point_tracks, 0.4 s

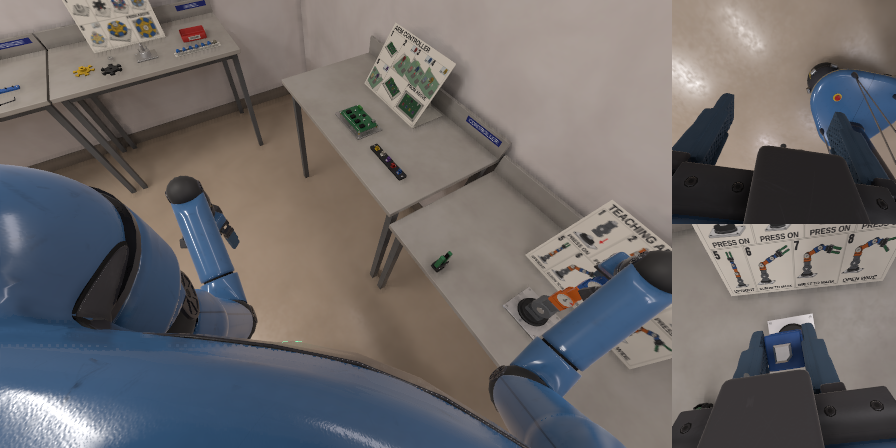R 657 133 655, 46 23 86, 50 73 -46, 35. L -350 42 826, 0 52 85, 94 29 -18, 94. Base. Camera 1681, 0 -52 -85
0: (633.1, 275.3, 0.552)
1: (598.8, 269.1, 0.668)
2: (620.9, 288.1, 0.642)
10: (202.5, 215.2, 0.724)
11: (235.4, 242.7, 0.816)
12: (202.8, 231.3, 0.837)
base: (0.000, 0.000, 0.000)

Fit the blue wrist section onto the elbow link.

0: (629.4, 276.2, 0.559)
1: (602.4, 275.6, 0.666)
2: (610.4, 282.5, 0.657)
10: (202.4, 215.2, 0.724)
11: (235.3, 242.7, 0.816)
12: (202.8, 231.3, 0.837)
base: (0.000, 0.000, 0.001)
